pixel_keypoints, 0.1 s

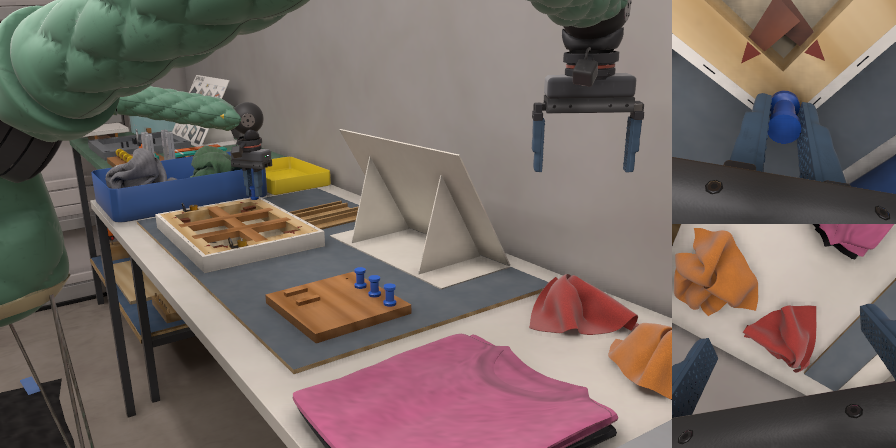R 348 -86 918, 4 95 31, -98 -2 20, 110. L -233 -92 1849, 5 95 30, -86 -11 50, 21. Base. Camera 530, -4 -95 -30

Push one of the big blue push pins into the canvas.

R750278500 L414388500410449502425452498 B500500500
